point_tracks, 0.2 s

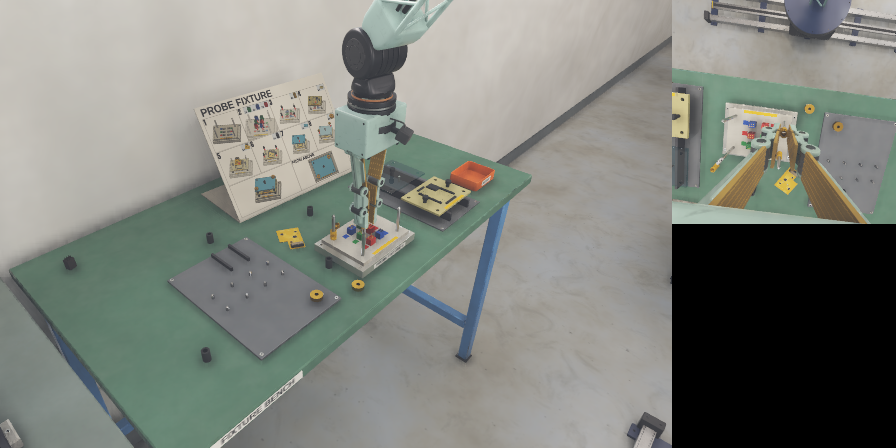R 63 -21 1021, -1 82 57, -68 42 -61, 14. Base. Camera 710, 1 -82 -57
0: (367.3, 162.7, 0.952)
1: (369.7, 209.9, 1.032)
2: (359.3, 216.4, 1.011)
base: (0.000, 0.000, 0.000)

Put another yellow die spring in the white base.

0: (366.5, 168.1, 0.959)
1: (368.2, 214.9, 1.037)
2: (359.3, 220.6, 1.019)
